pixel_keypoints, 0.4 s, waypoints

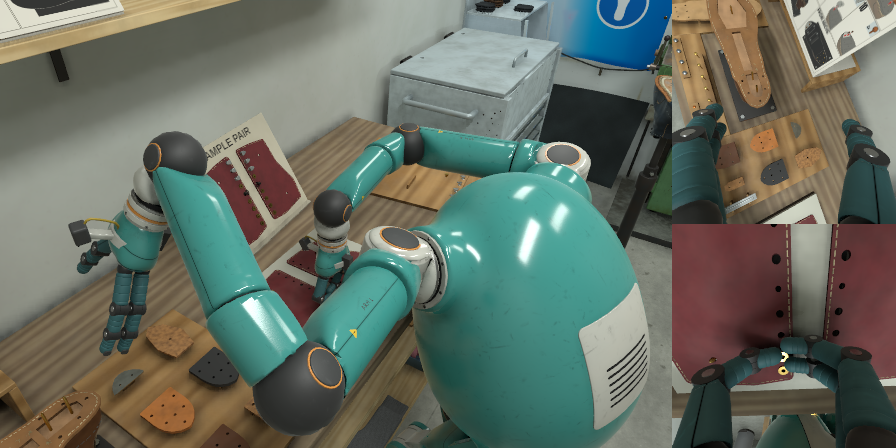R -8 160 1087, 0 81 58, 56 -48 68, 0, tips 0 -11 130, 12 5 129, -12 7 131. L -319 105 678, -54 77 33, -55 -63 55, 126, tips 0 75 145, 12 -74 147, -12 -74 147. Base. Camera 1611, 0 -81 -58

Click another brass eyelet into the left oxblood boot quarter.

R495546501493613501498605501t500502499i500501500m500496498 L301514500251560500282675500 B500500499
